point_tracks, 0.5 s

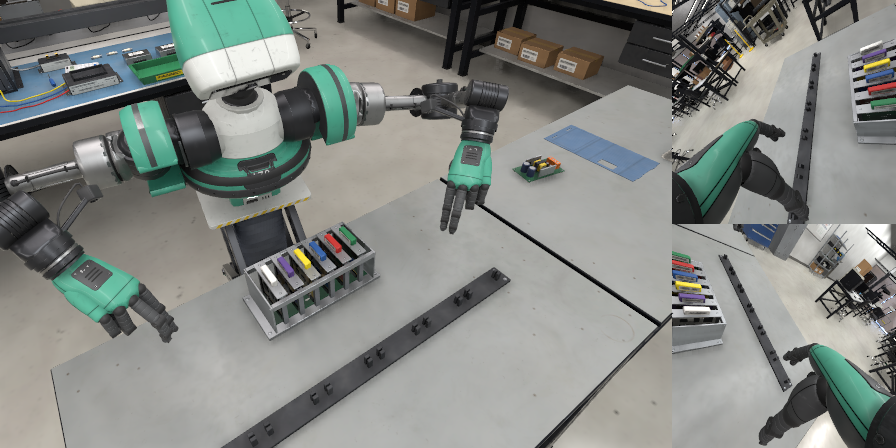R -313 152 654, 3 74 67, 94 21 -27, 96, tips 15 -12 123, 24 105 124, 6 106 125, -9 40 66, -21 39 60. L 237 -33 842, 2 74 67, 33 -64 69, 96, tips 15 12 123, 24 -104 125, 6 -106 125, -10 -40 66, -21 -39 60. Camera 773, -2 -74 -68
0: (106.0, 268.5, 0.573)
1: (107.5, 309.4, 0.670)
2: (167.0, 329.7, 0.638)
3: (0.015, -0.012, 0.123)
4: (0.024, 0.105, 0.124)
5: (0.006, 0.106, 0.125)
6: (-0.009, 0.040, 0.066)
7: (-0.021, 0.039, 0.060)
10: (462.6, 156.8, 0.761)
11: (455.4, 190.0, 0.882)
12: (447.5, 225.3, 0.802)
13: (0.015, 0.012, 0.123)
14: (0.024, -0.104, 0.125)
15: (0.006, -0.106, 0.125)
16: (-0.010, -0.040, 0.066)
17: (-0.021, -0.039, 0.060)

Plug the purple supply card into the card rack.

done
